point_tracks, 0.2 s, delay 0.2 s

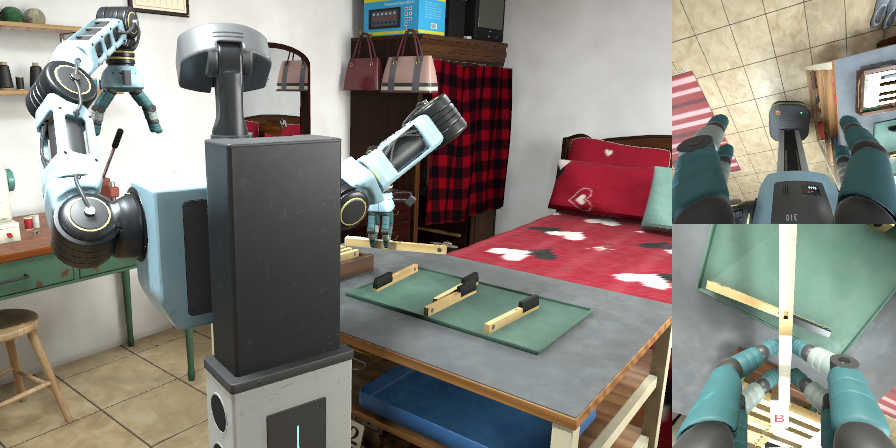R 118 45 1573, 0 97 23, -23 22 -95, 7, tips 19 -10 132, 19 13 131, -19 12 131, -19 -11 131. L -464 -211 1300, -1 97 23, 83 -12 54, 112, tips 19 66 131, 19 -66 131, -19 -66 131, -19 66 131. Base. Camera 520, 0 -97 -23
0: (380.1, 195.5, 1.545)
1: (380.1, 238.6, 1.585)
2: (378.5, 241.0, 1.560)
3: (0.019, -0.010, 0.132)
4: (0.019, 0.013, 0.131)
5: (-0.019, 0.012, 0.131)
6: (-0.019, -0.011, 0.131)
10: (120.4, 70.9, 1.273)
11: (154.4, 126.1, 1.335)
12: (93.1, 128.1, 1.264)
13: (0.019, 0.066, 0.131)
14: (0.019, -0.066, 0.131)
15: (-0.019, -0.066, 0.131)
16: (-0.019, 0.066, 0.131)
base: (0.000, 0.000, 0.000)

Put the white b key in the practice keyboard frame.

0: (362.2, 194.9, 1.552)
1: (360.9, 237.9, 1.590)
2: (362.0, 239.9, 1.571)
3: (0.019, 0.003, 0.126)
4: (0.019, -0.009, 0.120)
5: (-0.019, -0.008, 0.122)
6: (-0.019, 0.008, 0.121)
10: (120.3, 70.9, 1.272)
11: (154.3, 126.1, 1.335)
12: (93.1, 128.1, 1.264)
